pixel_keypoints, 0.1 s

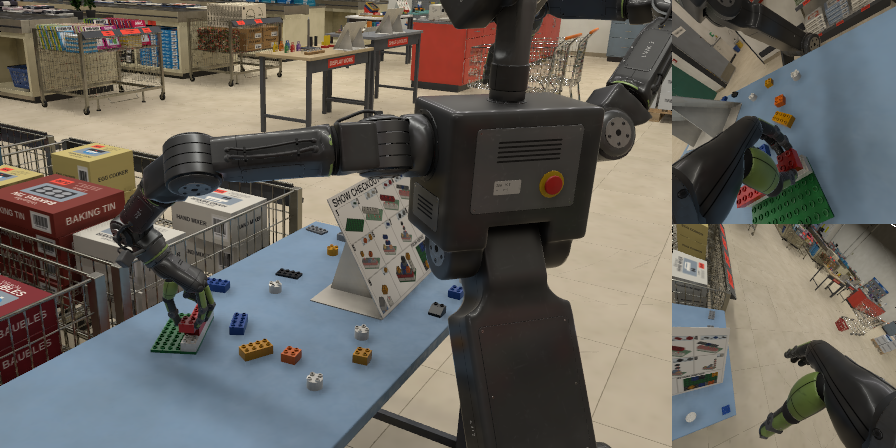R 400 -346 1675, -2 94 35, -29 -34 90, 96, tips 15 -12 123, 21 106 124, 4 106 125, -13 107 122, -28 104 102. L -300 195 1387, -2 94 35, -100 -3 4, 26, tips 15 -26 124, 24 -66 126, 6 -67 125, -10 -42 56, -22 -42 51. Base. Camera 748, 2 -94 -35

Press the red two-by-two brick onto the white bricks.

R666214500 L349568504346649503361649504t503471490i498516495m499514495r500500500l501501500 B500500500
